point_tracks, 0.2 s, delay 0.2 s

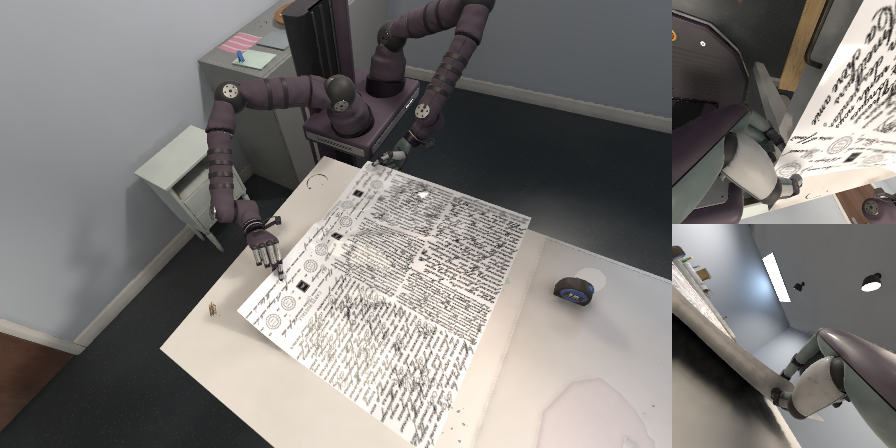R -158 146 919, 33 94 -7, 40 -20 -89, 0, tips 15 35 139, 15 44 142, 7 37 66, -9 36 57, -23 35 52. L 143 -199 1171, -92 38 -11, -14 -56 -82, 15, tips 15 -20 140, 15 -64 141, 6 -35 80, -9 -32 70, -22 -32 63. Camera 1754, -13 -57 -81
0: (265.5, 234.5, 0.927)
1: (278.0, 274.9, 0.928)
2: (279.8, 274.4, 0.910)
3: (0.015, 0.035, 0.139)
4: (0.015, 0.044, 0.142)
5: (0.007, 0.037, 0.066)
6: (-0.009, 0.036, 0.057)
7: (-0.023, 0.035, 0.052)
10: (404.6, 155.5, 1.185)
11: (374.7, 164.1, 1.157)
12: (375.0, 170.9, 1.185)
13: (0.015, -0.020, 0.140)
14: (0.015, -0.064, 0.141)
15: (0.006, -0.035, 0.080)
16: (-0.009, -0.032, 0.070)
17: (-0.022, -0.032, 0.063)

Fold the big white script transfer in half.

3: (0.017, 0.052, 0.134)
4: (0.019, 0.026, 0.133)
6: (-0.009, 0.035, 0.058)
10: (404.7, 155.5, 1.185)
11: (374.8, 165.3, 1.162)
12: (375.0, 169.8, 1.181)
13: (0.015, -0.027, 0.140)
14: (0.015, -0.055, 0.141)
17: (-0.023, -0.032, 0.063)
